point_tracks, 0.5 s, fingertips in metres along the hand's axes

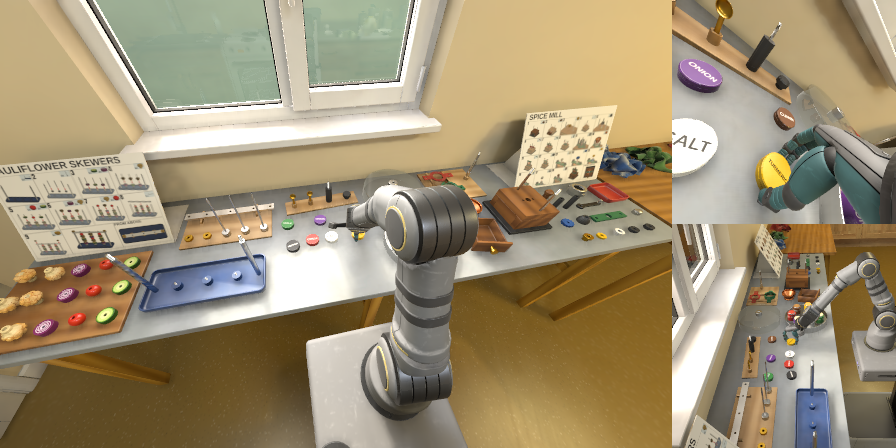R 80 31 798, 0 66 75, 31 -72 62, 42, tips 13 10 105, 17 65 106, 3 64 105. Base. Camera 636, 0 -66 -75
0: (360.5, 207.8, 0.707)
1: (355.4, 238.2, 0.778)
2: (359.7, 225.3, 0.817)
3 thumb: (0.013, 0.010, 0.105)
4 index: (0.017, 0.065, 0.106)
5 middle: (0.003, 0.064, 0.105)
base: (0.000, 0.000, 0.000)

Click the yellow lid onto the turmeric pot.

0: (360.5, 207.8, 0.707)
1: (356.1, 236.2, 0.784)
2: (359.1, 227.2, 0.811)
3 thumb: (0.015, 0.039, 0.098)
4 index: (0.018, 0.048, 0.102)
5 middle: (0.004, 0.054, 0.103)
